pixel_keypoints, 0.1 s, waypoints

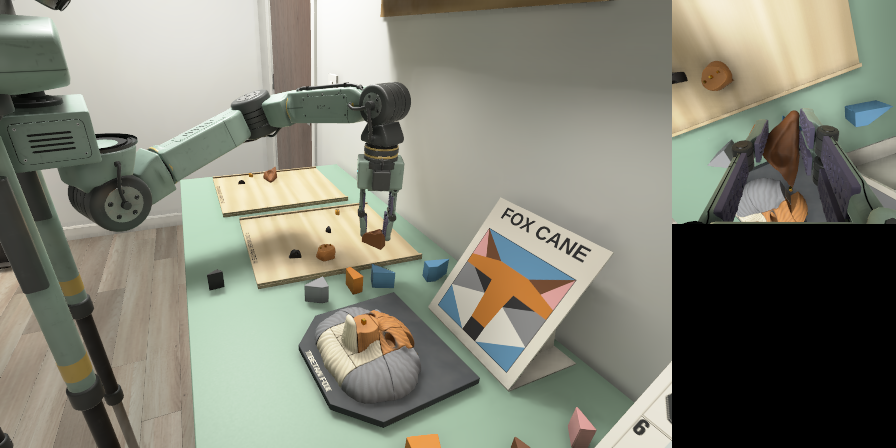R 80 8 764, -2 89 45, 100 3 -1, 34. Base. Camera 1311, 2 -89 -45

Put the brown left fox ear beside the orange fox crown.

R557444363539534380565540364 B499499500
